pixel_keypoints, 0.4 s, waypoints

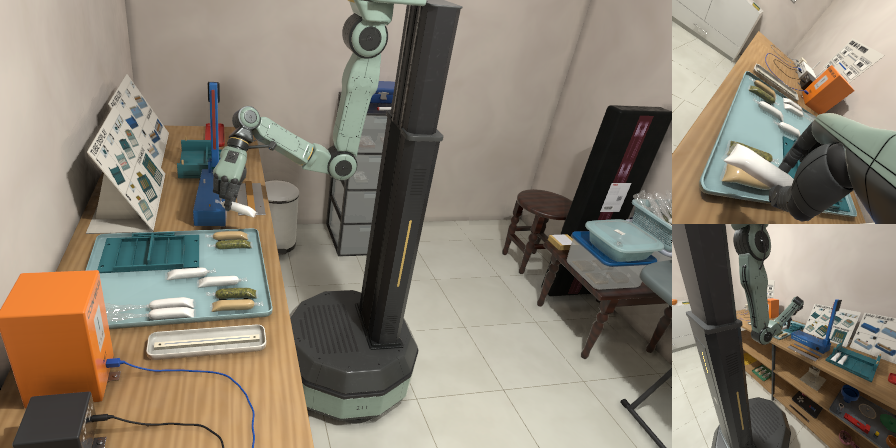R -323 -64 1515, -21 87 44, -14 42 -90, 7, tips 20 39 148, 21 76 150, 8 54 75, -13 51 67. Base. Camera 836, 9 -86 -50

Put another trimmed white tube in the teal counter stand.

R411381587403430580401432586t502519494i503480494m500499501r500499501 B500500500
